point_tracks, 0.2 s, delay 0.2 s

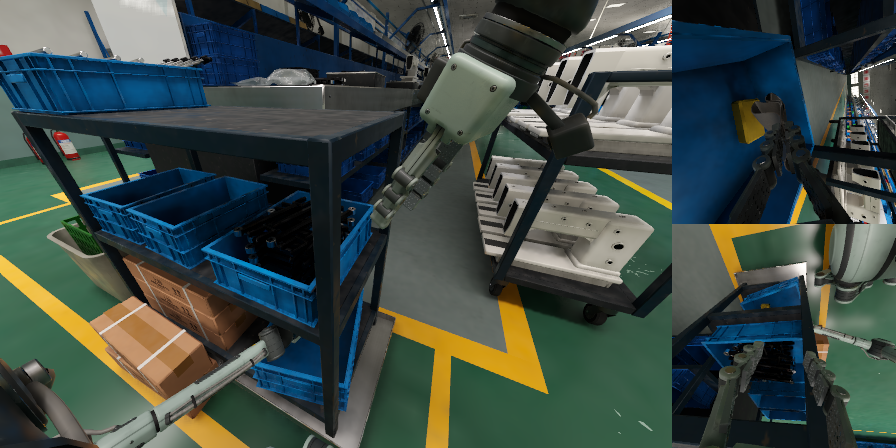R 85 -26 300, -29 63 72, -70 36 -61, 61. L -80 288 781, 31 -1 95, 17 -98 -7, 4. Camera 907, 0 -86 -51
0: (461.2, 116.2, 0.214)
1: (413.4, 194.9, 0.325)
2: (381.1, 213.6, 0.275)
10: (295.5, 320.1, 0.667)
11: (312.6, 302.2, 0.780)
12: (311.4, 308.8, 0.782)

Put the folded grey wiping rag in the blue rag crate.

0: (461.4, 116.2, 0.214)
1: (413.4, 194.9, 0.325)
2: (381.1, 213.5, 0.275)
10: (294.4, 330.2, 0.660)
11: (310.5, 315.8, 0.775)
12: (309.2, 321.8, 0.774)
